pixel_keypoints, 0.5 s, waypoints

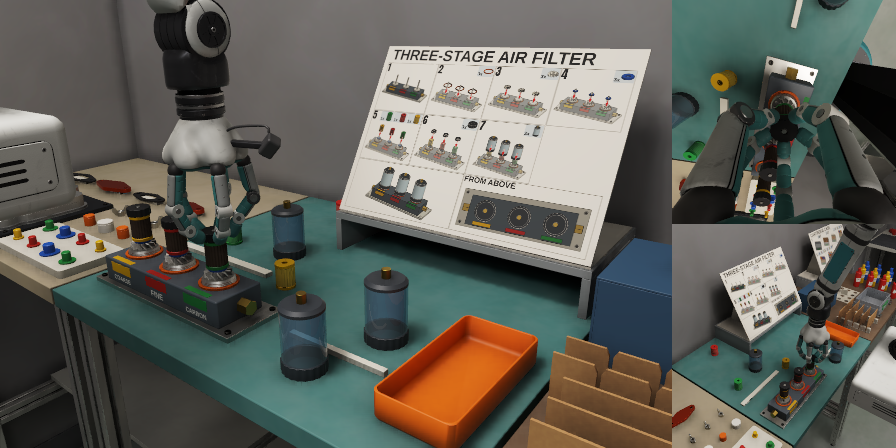R -163 6 786, 3 94 33, -98 9 -16, 30, tips 0 -23 146, 22 -7 146, 14 19 146, -14 19 147, -22 -7 147. Base. Camera 391, -3 -94 -33

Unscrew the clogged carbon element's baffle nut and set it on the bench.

R368372500391501506365509494t500513493i482506490m489484490r510484490l519505490 B500500500
